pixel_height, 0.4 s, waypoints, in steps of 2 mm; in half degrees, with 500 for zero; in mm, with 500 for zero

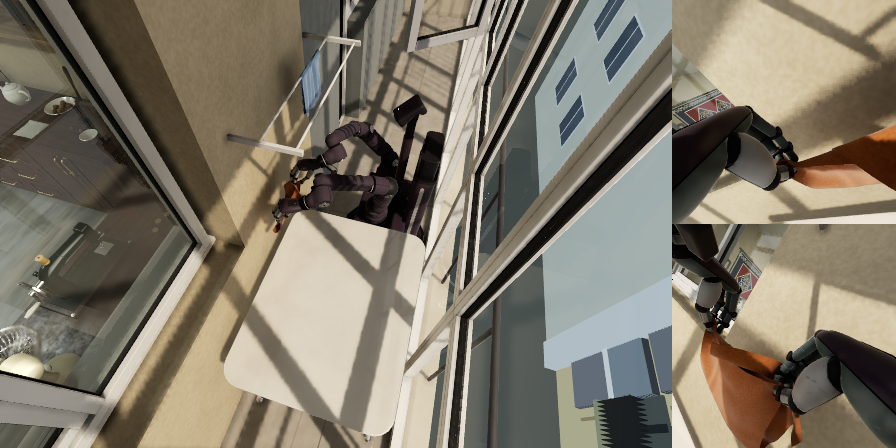R -193 1219 1070, -55 79 -28, -77 -61 -19, 0, tips 14 38 139, 22 46 142, 4 47 141, -13 42 136, -27 44 121. L -250 1220 878, -44 90 -2, 90 44 -2, 0, tips 15 -35 140, 23 -46 143, 4 -45 140, -13 -42 136, -27 -44 121. Camera 2304, 0 83 56, 100 0 0

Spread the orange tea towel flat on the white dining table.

R307194512508489460500t502516494i498488493m500495497 L293225511502503460500t502481493i496513494m500504498
